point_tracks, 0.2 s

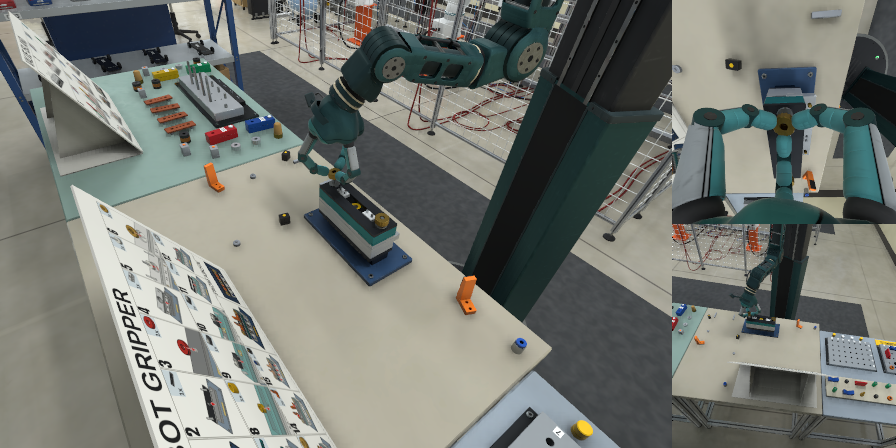R -4 -96 734, -4 73 68, 100 -1 7, 20, tips 0 -18 135, 16 9 135, -16 9 135. Base. Camera 551, 4 -73 -68
0: (335.9, 118.8, 0.652)
1: (322.9, 174.6, 0.733)
2: (343.3, 174.7, 0.736)
3: (0.000, -0.018, 0.135)
4: (0.016, 0.009, 0.135)
5: (-0.016, 0.009, 0.135)
base: (0.000, 0.000, 0.000)

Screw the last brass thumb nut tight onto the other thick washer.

0: (336.4, 120.3, 0.654)
1: (327.3, 175.9, 0.735)
2: (340.2, 175.9, 0.737)
3: (0.000, -0.014, 0.133)
4: (0.008, 0.006, 0.130)
5: (-0.007, 0.005, 0.129)
